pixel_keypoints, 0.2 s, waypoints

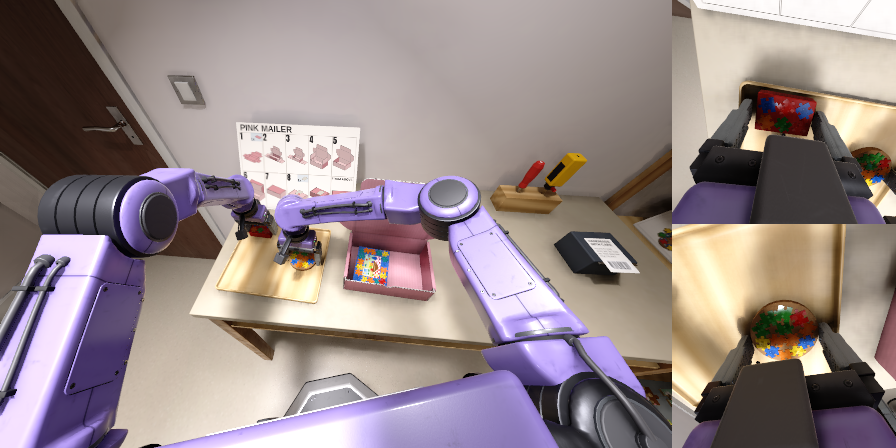R -106 106 701, 0 64 77, 99 13 -11, 94. L -256 16 768, 3 47 88, 99 11 -10, 87. Base. Camera 624, 0 -64 -77

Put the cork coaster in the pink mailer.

R460513502448544501483552501 L412479503440509502410504502 B500500499
